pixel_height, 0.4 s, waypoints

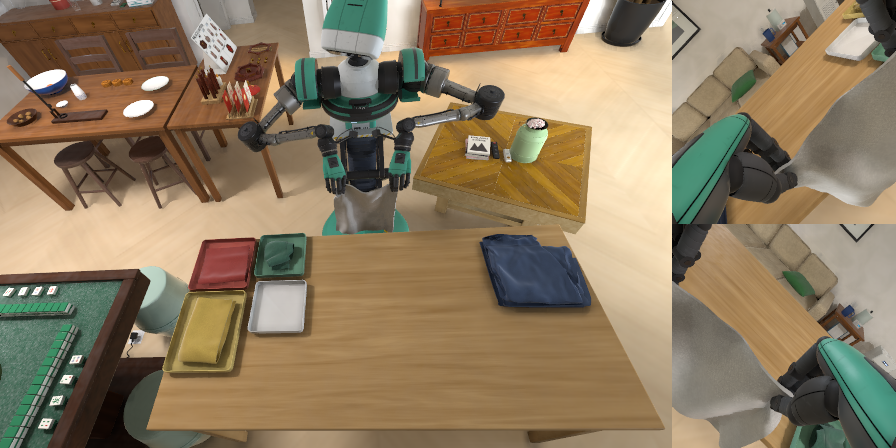R -63 890 852, 3 99 -14, 23 -14 -96, 0, tips 15 37 125, 20 51 126, 4 48 126, -12 47 122, -28 49 110. L 132 891 850, -3 99 -14, 25 14 96, 0, tips 14 -37 125, 18 -53 126, 4 -50 126, -12 -47 122, -28 -49 109. Base. Camera 1108, -7 79 61, 100 9 0

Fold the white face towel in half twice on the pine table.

R341195213498500499500t503525490i500488496m500493496r500501500l500501500 L393192212497500501500t504476490i501516494m500506497r500500500l501500500
